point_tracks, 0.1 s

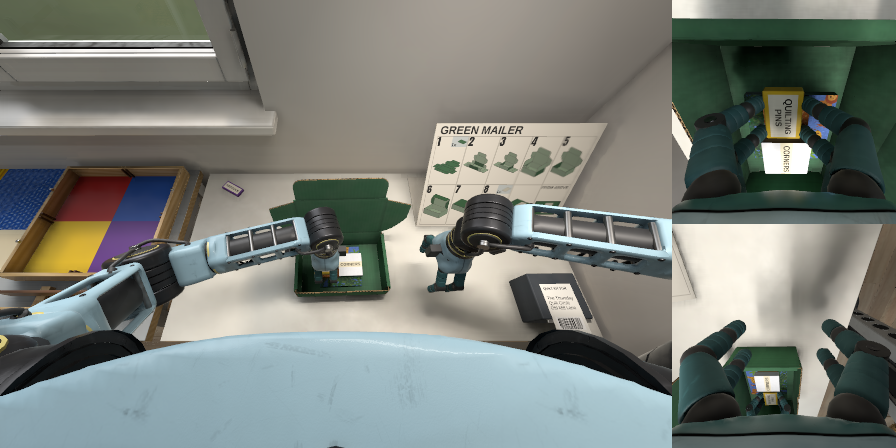R 231 101 578, 0 47 88, 3 88 -47, 78, tips 19 -47 131, 19 47 131, -19 47 131, -19 -47 131. L -26 114 675, 0 47 88, -3 -88 47, 33, tips 19 24 130, 19 -26 131, -19 -25 131, -19 24 130. Base. Head 0 62. Camera 1472, 0 -47 -88
0: (457.0, 246.7, 0.472)
1: (430.1, 246.8, 0.601)
2: (439.4, 287.8, 0.555)
3: (0.019, -0.047, 0.131)
4: (0.019, 0.047, 0.131)
5: (-0.019, 0.047, 0.131)
6: (-0.019, -0.047, 0.131)
10: (323.9, 248.3, 0.569)
11: (325.4, 255.9, 0.688)
12: (325.5, 274.7, 0.663)
13: (0.019, 0.024, 0.130)
14: (0.019, -0.026, 0.131)
15: (-0.019, -0.025, 0.131)
16: (-0.019, 0.024, 0.130)
base: (0.000, 0.000, 0.000)
head: (-0.001, 1.083)

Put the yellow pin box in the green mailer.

0: (457.0, 246.7, 0.472)
1: (430.1, 246.8, 0.601)
2: (439.4, 287.9, 0.555)
4: (0.019, 0.048, 0.131)
10: (323.9, 248.4, 0.569)
11: (325.4, 258.2, 0.685)
12: (325.5, 272.3, 0.666)
13: (0.019, 0.021, 0.129)
14: (0.019, -0.020, 0.129)
15: (-0.019, -0.020, 0.129)
16: (-0.019, 0.019, 0.129)
